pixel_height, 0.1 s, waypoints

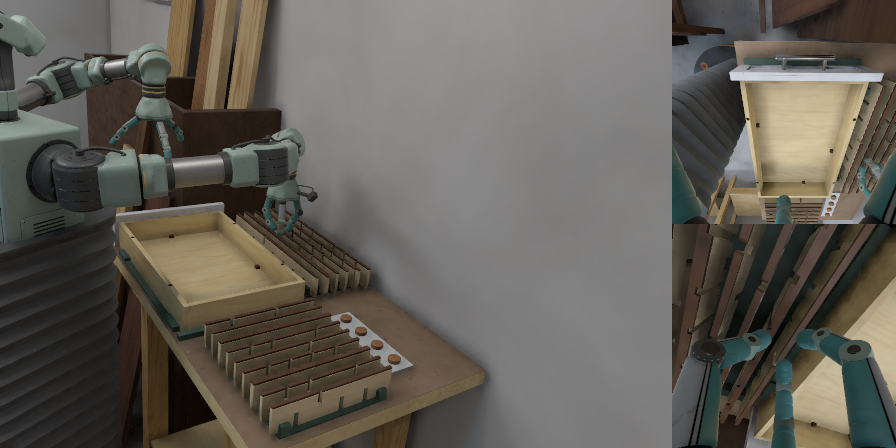R -87 613 1488, 0 100 0, -84 0 -54, 30, tips 0 -23 147, 20 11 147, -20 11 147. L -456 449 1560, 0 100 0, 43 0 90, 142, tips 0 109 127, 95 -55 129, -95 -55 129. Base. Camera 715, 4 37 93, 99 -11 0

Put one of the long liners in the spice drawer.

R280228092501497500499t500500500i500501500m500501500 L153149266500500500500t500500500i501499499m499499499
